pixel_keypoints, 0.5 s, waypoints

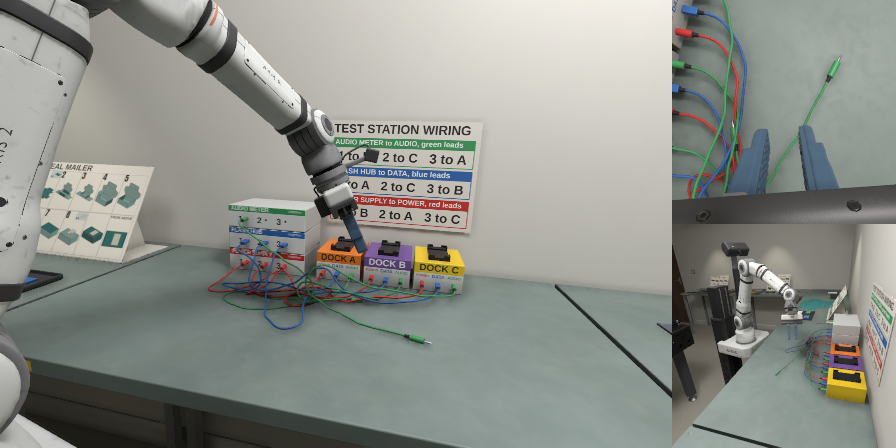R 46 38 660, 41 89 19, 4 19 -98, 24. Base. Camera 324, 4 -98 -20

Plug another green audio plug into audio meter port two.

R546529471574617425567629429 B500500500
